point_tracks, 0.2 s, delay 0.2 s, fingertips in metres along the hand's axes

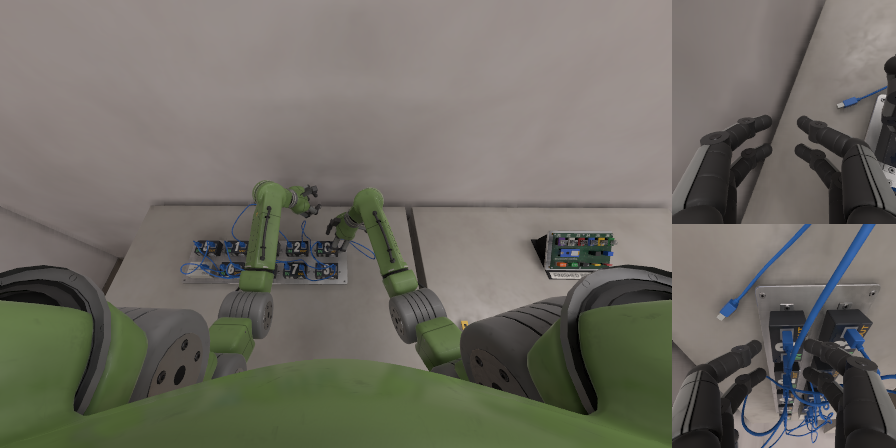R -11 60 826, -41 48 77, 2 85 -52, 46, tips 19 -32 147, 18 30 147, -18 30 147, -18 -30 147. L -89 -83 856, 39 -1 92, 33 94 -12, 27, tips 19 22 146, 18 -21 147, -18 -21 146, -18 21 147. Base. Head 0 60. Camera 838, 0 -49 -87
0: (346.8, 223.7, 0.733)
1: (331.9, 231.5, 0.843)
2: (332.1, 247.4, 0.809)
3 thumb: (0.019, -0.032, 0.147)
4 index: (0.018, 0.030, 0.147)
5 middle: (-0.018, 0.030, 0.147)
6 ring: (-0.018, -0.030, 0.147)
10: (294.4, 198.7, 0.745)
11: (313.7, 207.1, 0.853)
12: (309.9, 195.7, 0.859)
13 thumb: (0.019, 0.022, 0.146)
14 index: (0.018, -0.021, 0.147)
15 middle: (-0.018, -0.021, 0.146)
16 ring: (-0.018, 0.021, 0.147)
base: (0.000, 0.000, 0.000)
head: (-0.001, 1.052)

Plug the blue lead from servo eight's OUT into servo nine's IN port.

0: (353.5, 212.1, 0.682)
1: (336.6, 218.1, 0.801)
2: (337.3, 243.1, 0.749)
3 thumb: (0.019, -0.048, 0.147)
4 index: (0.018, 0.048, 0.147)
5 middle: (-0.018, 0.048, 0.147)
6 ring: (-0.018, -0.048, 0.147)
10: (294.5, 198.7, 0.745)
11: (313.8, 207.2, 0.853)
12: (309.9, 195.7, 0.858)
13 thumb: (0.019, 0.021, 0.146)
14 index: (0.018, -0.022, 0.147)
15 middle: (-0.018, -0.021, 0.147)
head: (-0.003, 1.053)
